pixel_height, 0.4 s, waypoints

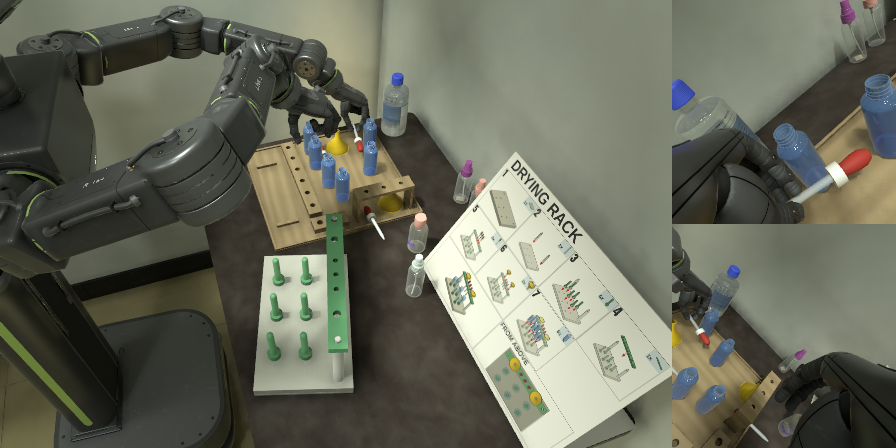R -50 618 773, -1 100 0, 91 1 41, 44, tips 13 11 105, 20 67 105, 6 68 105, -9 34 55, -18 33 50. L 38 817 1047, 3 98 -18, -99 0 -16, 3, tips 13 -32 104, 19 -47 105, 5 -47 105, -9 -35 48, -18 -35 44. Base. Camera 875, -1 75 67, 100 1 0

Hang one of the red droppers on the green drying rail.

R312133257500500500501t500500500i500500500r500500499l500500499 L351105126496499499497t500493498i499503499m500504498r500500500l500500500 B500500500
